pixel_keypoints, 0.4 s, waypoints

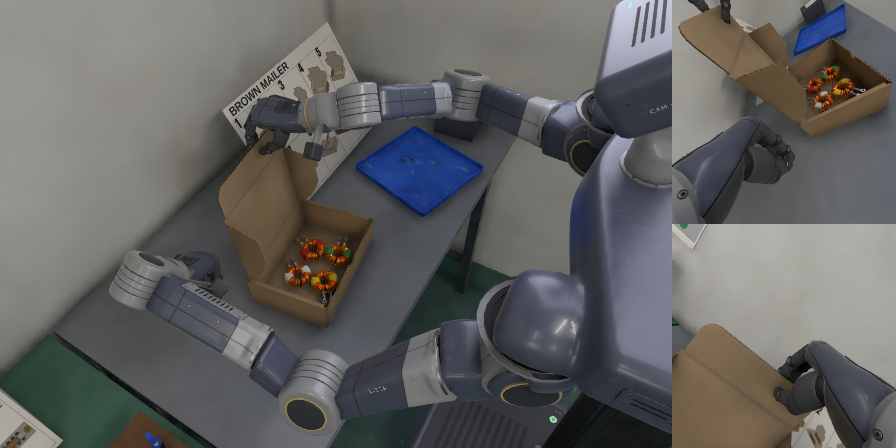R -148 -146 975, -40 43 81, -85 -50 -16, 0, tips 15 35 124, 23 51 125, 4 49 125, -9 41 57, -21 40 52. L -232 134 970, 6 65 75, -21 75 -63, 0, tips 15 -44 123, 23 -50 125, 6 -48 124, -10 -43 56, -22 -42 51. Base. Camera 922, -6 -66 -75

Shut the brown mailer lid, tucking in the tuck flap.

R467347501437394497429384493t502520492i498492497m501492495r500500500l500500500 L360547500t502482492i498510496m499508496r500500500l501501501 B500500500
